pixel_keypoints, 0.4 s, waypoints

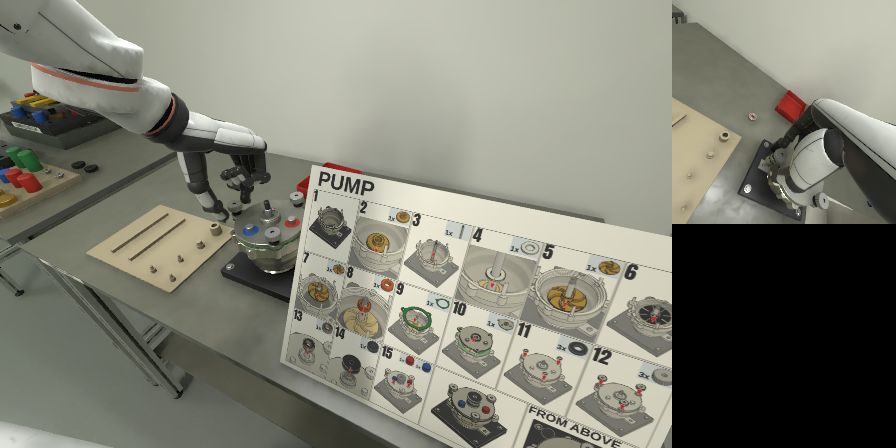R -187 -39 567, 5 78 63, 48 -57 67, 21, tips 21 36 177, 21 95 178, 9 61 105, -14 57 93, -30 56 84. Camera 1321, -5 -77 -63

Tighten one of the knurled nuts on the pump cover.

R379376501391475505403460496t500507500i500494500m500501501r500500501l500500501
